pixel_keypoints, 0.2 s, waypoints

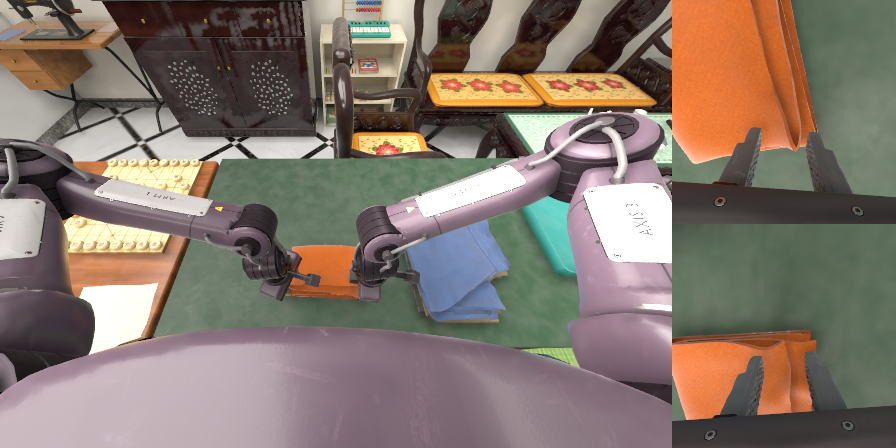R 78 165 607, 1 46 89, -7 89 -46, 37. L -123 158 614, 5 42 91, -37 85 -37, 40. Base. Head 2 58. Camera 1409, 0 -53 -85

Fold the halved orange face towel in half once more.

R532573518527574517526609511 L443572516449604511461569515 B500500500 E500500
